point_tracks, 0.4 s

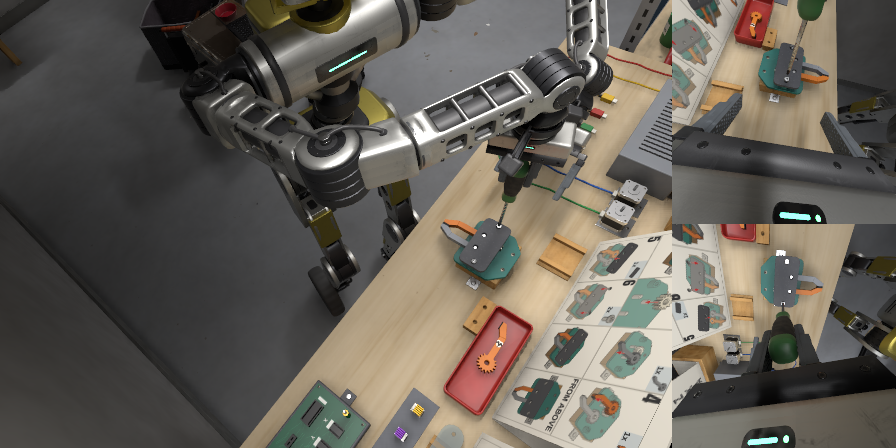R 297 -79 738, 14 48 87, -93 -24 29, 29. L 374 -86 869, -38 86 33, -76 -50 41, 110. Base. Camera 881, -15 -49 -86
0: (532.4, 127.0, 0.633)
1: (530.5, 178.4, 0.731)
2: (499.5, 172.0, 0.745)
10: (560.9, 121.0, 0.829)
11: (496.6, 164.1, 0.896)
12: (559.5, 194.5, 0.842)
base: (0.000, 0.000, 0.000)

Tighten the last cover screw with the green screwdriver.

0: (533.2, 125.4, 0.637)
1: (520.9, 172.1, 0.741)
2: (509.5, 175.7, 0.741)
10: (560.8, 121.1, 0.829)
11: (496.5, 164.2, 0.896)
12: (559.4, 194.6, 0.842)
